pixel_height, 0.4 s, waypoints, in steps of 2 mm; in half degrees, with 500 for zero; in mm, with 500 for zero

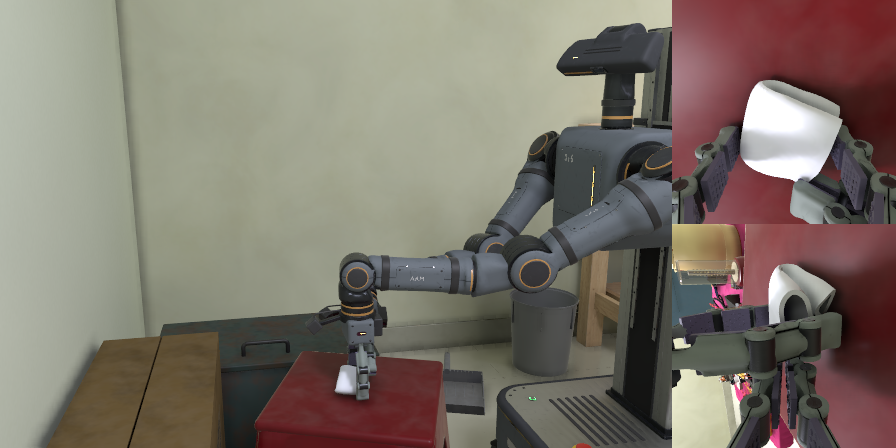R 59 539 1130, 4 54 -84, -3 84 54, 2. L 34 561 1101, 0 100 0, -16 0 99, 71. Camera 1007, 0 21 98, 100 2 0

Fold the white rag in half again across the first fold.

R368364234500500500498 L357382223500500500500
